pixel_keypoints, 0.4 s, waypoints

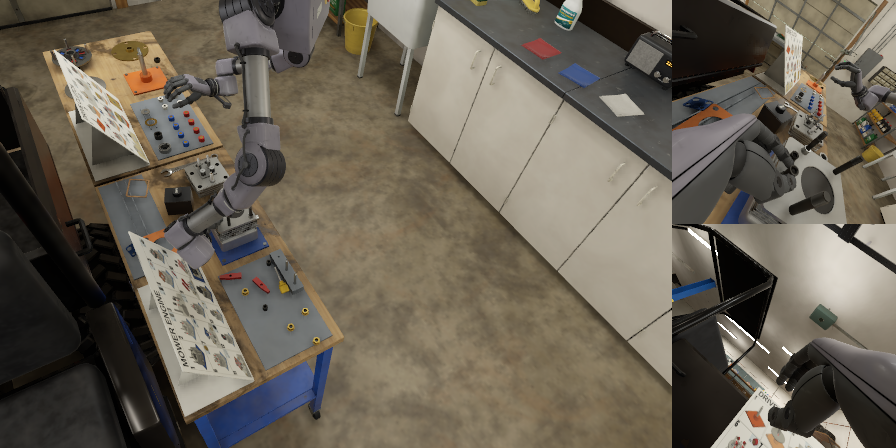R -561 -422 1593, -80 59 -13, -9 -34 -94, 30, tips 15 24 125, 22 69 125, 5 70 125, -13 69 122, -33 70 109. L -367 -16 1416, 46 -25 85, 88 24 -40, 1, tips 14 -35 124, 21 -58 126, 5 -44 67, -12 -41 60, -27 -38 55. Base. Camera 1256, 9 -61 -78

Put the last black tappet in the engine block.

R366288499342323503333309497t500500500i500500500m500499500r500501500l500500500 L352508502382493504379492501t501494498i499505499m500500500r500500500l500500500 B500500500
